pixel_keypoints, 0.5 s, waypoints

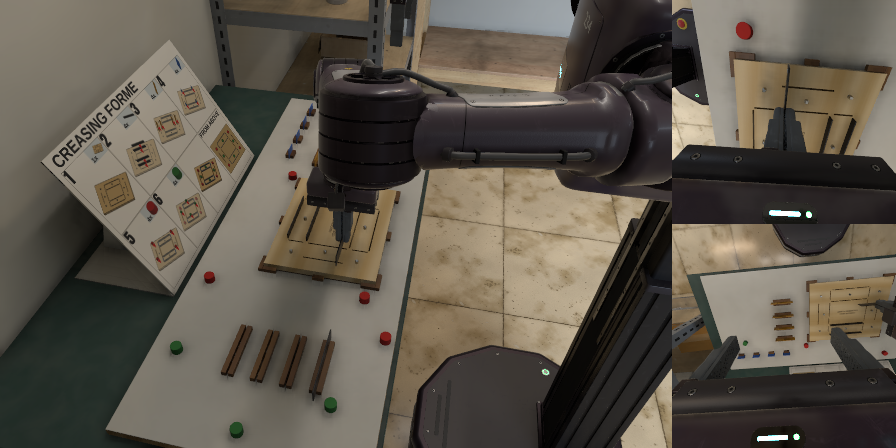R 115 -351 962, 1 73 68, -22 66 -72, 110. L 12 16 946, 0 74 68, -98 -14 16, 1. Base. Camera 733, 0 -73 -68

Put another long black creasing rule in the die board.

R569115501568181501559225501 L518406559513484554521486555 B500500500
